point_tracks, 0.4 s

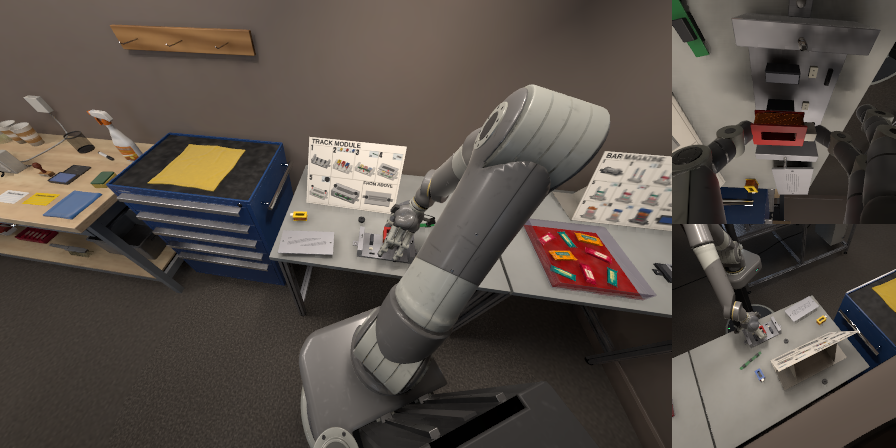R 207 41 877, -34 55 76, -14 77 -62, 68, tips 0 -47 176, 30 94 177, 0 45 178, -30 94 177. Base. Camera 788, 0 -63 -78
0: (405.7, 215.8, 0.786)
1: (387.9, 224.8, 0.904)
2: (387.9, 242.8, 0.849)
3: (0.000, -0.047, 0.176)
4: (0.030, 0.094, 0.177)
5: (0.000, 0.045, 0.178)
6: (-0.030, 0.094, 0.177)
base: (0.000, 0.000, 0.000)

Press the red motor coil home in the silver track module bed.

0: (405.0, 216.7, 0.790)
1: (387.5, 227.0, 0.904)
2: (387.3, 241.9, 0.858)
3: (0.000, -0.023, 0.171)
5: (0.000, 0.009, 0.169)
